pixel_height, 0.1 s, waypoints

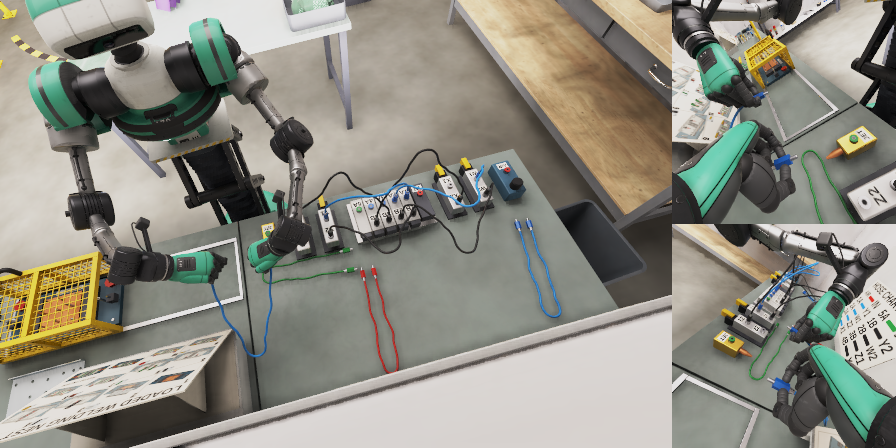R -400 781 280, -3 99 10, 98 1 20, 2, tips 17 34 106, 19 57 108, 7 44 63, -10 43 56, -22 41 51. L -254 805 320, 1 99 16, 97 -4 24, 2, tips 18 -34 106, 18 -58 108, 6 -45 62, -10 -43 56, -22 -42 51. Base. Camera 992, -8 89 45, 100 9 0

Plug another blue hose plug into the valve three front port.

R208263235486521497498t500513494i504483487m500500500r500500500l501499501 L267251220489490485498t501491496i501507497m500500500r500500500l500500500 B500501500
